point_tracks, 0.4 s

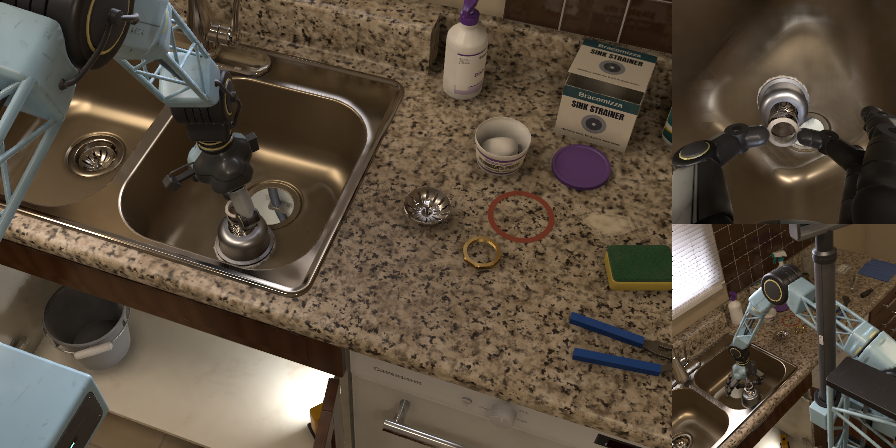R -175 -30 1512, 9 58 81, -49 -68 54, 33, tips 0 -30 158, 30 106 170, 0 26 159, -30 105 171. Camera 2028, -4 -61 -79
0: (222.0, 162.6, 1.415)
1: (241.9, 216.4, 1.497)
2: (228.9, 195.9, 1.526)
3: (0.000, -0.030, 0.158)
4: (0.030, 0.106, 0.170)
5: (0.000, 0.026, 0.159)
6: (-0.030, 0.105, 0.171)

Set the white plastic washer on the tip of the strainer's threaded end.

0: (227.9, 163.4, 1.426)
1: (241.7, 216.3, 1.509)
2: (232.4, 201.7, 1.531)
3: (0.000, -0.028, 0.157)
4: (0.030, 0.105, 0.171)
5: (0.000, 0.023, 0.158)
